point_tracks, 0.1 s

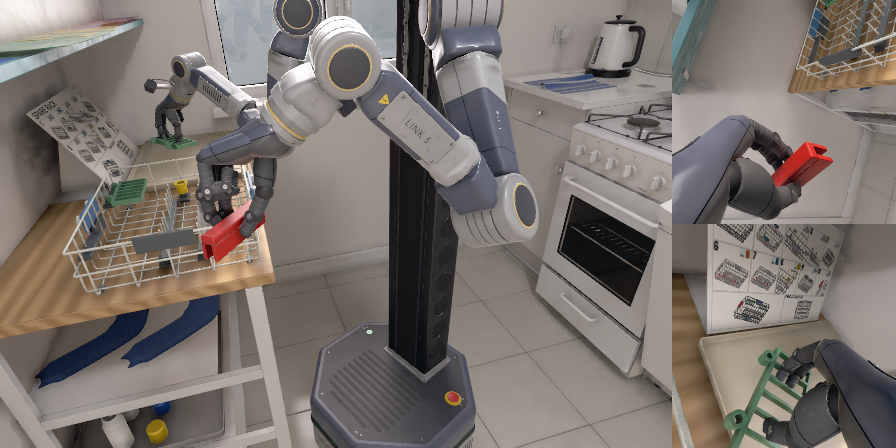R -483 -253 1213, -2 88 47, -80 -30 52, 42, tips 15 19 124, 23 76 125, 6 76 125, -10 43 56, -22 42 51. L -127 -1 516, -17 96 23, 92 24 -30, 15, tips 16 -31 124, 25 -59 126, 6 -61 125, -10 -43 56, -22 -41 51. Base. Camera 1328, -6 -86 -50
0: (163.7, 95.2, 1.156)
1: (177.2, 139.2, 1.197)
2: (164.8, 135.1, 1.229)
3: (0.015, 0.019, 0.124)
4: (0.023, 0.076, 0.125)
5: (0.006, 0.076, 0.125)
6: (-0.010, 0.043, 0.056)
7: (-0.022, 0.042, 0.051)
10: (244.9, 125.1, 0.488)
11: (245.2, 225.4, 0.511)
12: (221.8, 218.9, 0.521)
13: (0.016, -0.031, 0.124)
14: (0.025, -0.059, 0.126)
15: (0.006, -0.061, 0.125)
16: (-0.010, -0.043, 0.056)
17: (-0.022, -0.041, 0.051)
base: (0.000, 0.000, 0.000)

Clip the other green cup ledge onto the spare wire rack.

0: (156.4, 99.4, 1.115)
1: (167.5, 144.5, 1.158)
2: (159.9, 140.7, 1.186)
3: (0.016, 0.032, 0.122)
4: (0.023, 0.068, 0.124)
5: (0.006, 0.069, 0.123)
6: (-0.010, 0.042, 0.056)
7: (-0.021, 0.042, 0.051)
10: (245.2, 125.1, 0.488)
11: (240.3, 224.0, 0.513)
12: (226.7, 220.2, 0.519)
13: (0.019, -0.053, 0.117)
14: (0.022, -0.046, 0.121)
15: (0.006, -0.054, 0.122)
17: (-0.021, -0.041, 0.052)
